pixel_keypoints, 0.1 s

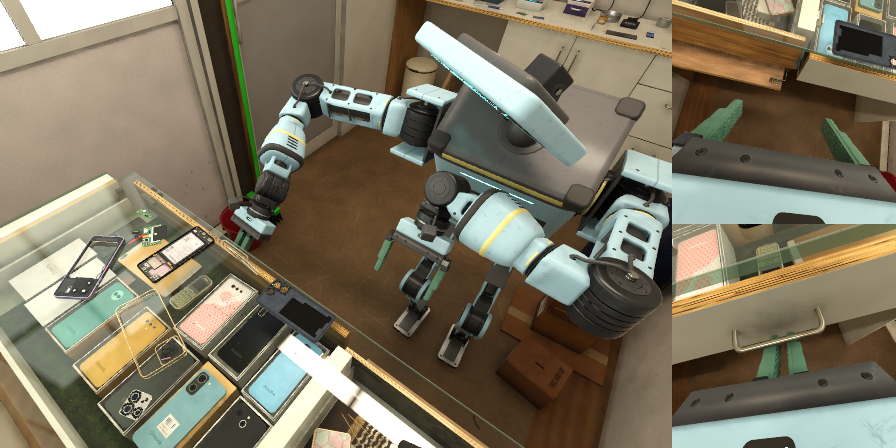R -269 81 970, -48 86 14, -76 -50 42, 11. L 144 118 762, -37 88 29, -79 -46 40, 110. Camera 793, 3 -68 -73

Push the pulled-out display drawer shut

R416493488399554487391545488 L590507500
